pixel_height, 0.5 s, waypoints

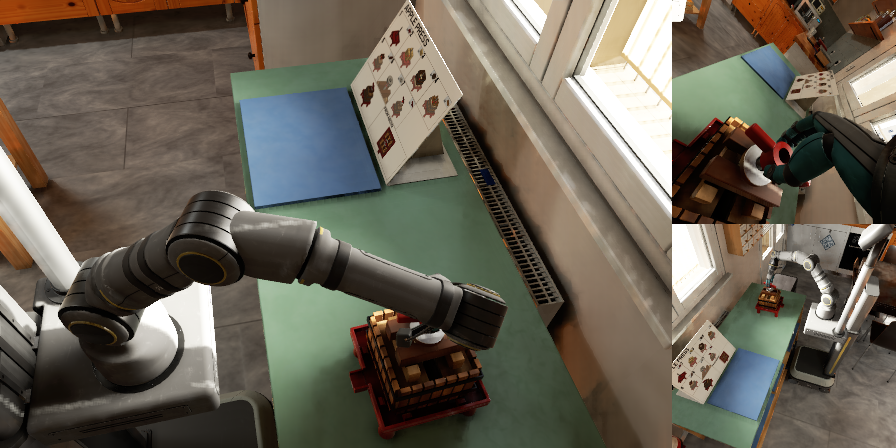R 154 734 407, 4 100 0, -5 0 100, 28, tips 13 18 105, 18 59 105, 4 60 105. Base. Camera 987, 1 78 63, 100 -1 0

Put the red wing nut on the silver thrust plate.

R428316245501500499486t500518495i499491498m500492498 B500500500
